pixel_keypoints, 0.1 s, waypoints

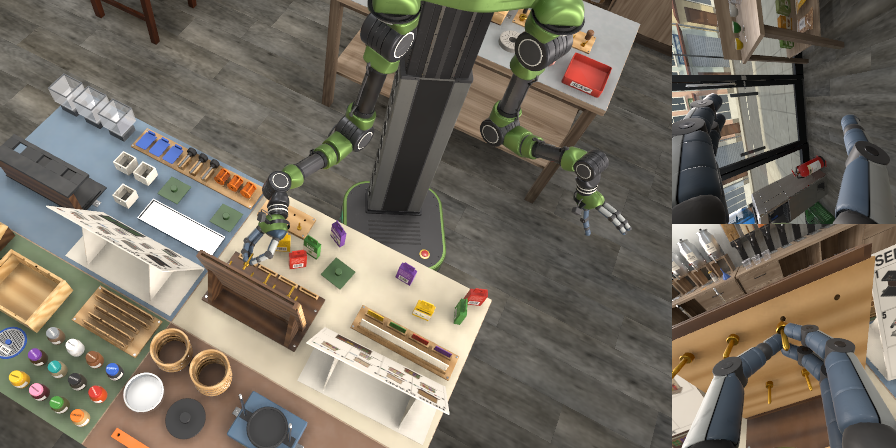R -244 102 1671, -54 82 -16, -79 -43 44, 0, tips 0 -7 145, 12 9 147, -12 3 145. L 852 19 1837, 51 85 14, -38 8 92, 126, tips 0 75 145, 12 -74 147, -12 -74 147. Base. Camera 2602, 8 -49 -87

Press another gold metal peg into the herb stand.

R435502501416557499409550501t500504499i500493498 L749459500748510500785505500 B500500500
